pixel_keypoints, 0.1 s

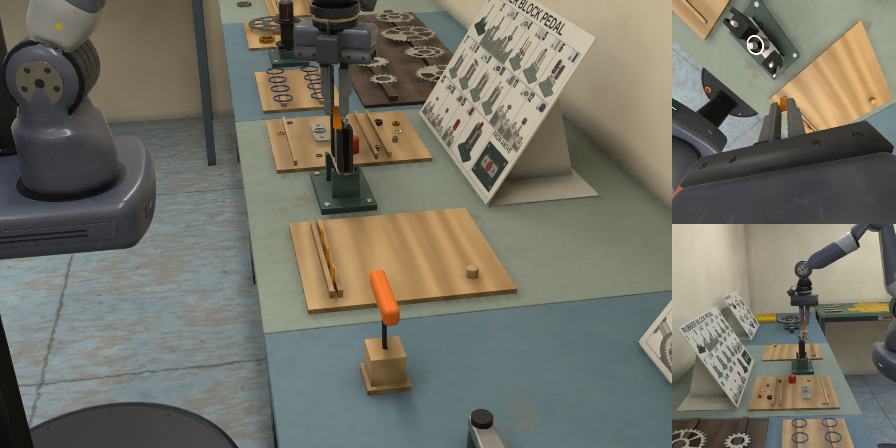R 1 -172 1217, 2 88 47, 96 11 -25, 11. Base. Camera 1456, -2 -88 -47

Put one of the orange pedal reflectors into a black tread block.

R502190503495311501512312505 B500500500
